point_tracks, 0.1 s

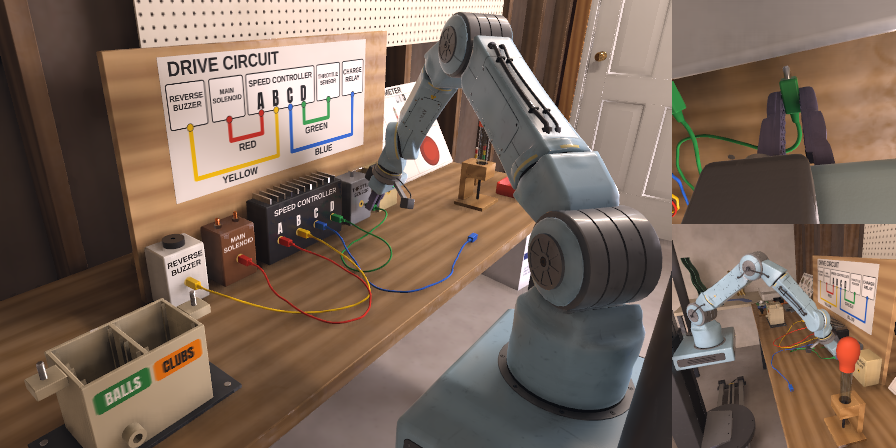R 88 -48 1246, -32 71 62, 66 -31 69, 13. Camera 523, 0 -91 -41
0: (389.3, 165.3, 1.172)
1: (366.4, 205.3, 1.235)
2: (374.5, 201.6, 1.258)

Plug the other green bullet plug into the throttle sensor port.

0: (387.4, 164.8, 1.175)
1: (366.3, 204.0, 1.243)
2: (371.2, 201.8, 1.257)
